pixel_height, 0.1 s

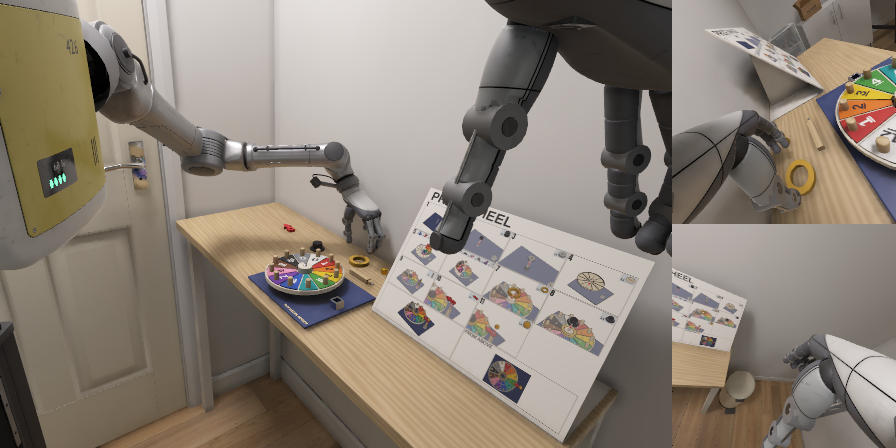R 124 80 214, 0 100 0, 99 0 16, 104, tips 9 -10 133, 25 112 135, 7 113 135, -11 113 131. L 88 459 1001, 2 100 -3, -75 3 66, 63, tips 12 -11 134, 26 -91 136, 7 -91 135, -11 -43 71. Base. Camera 519, 2 38 93, 100 -5 0

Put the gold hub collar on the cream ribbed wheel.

R545222438 L360242060501501500501t500500500i500500500m500499500r500500500 B500500500
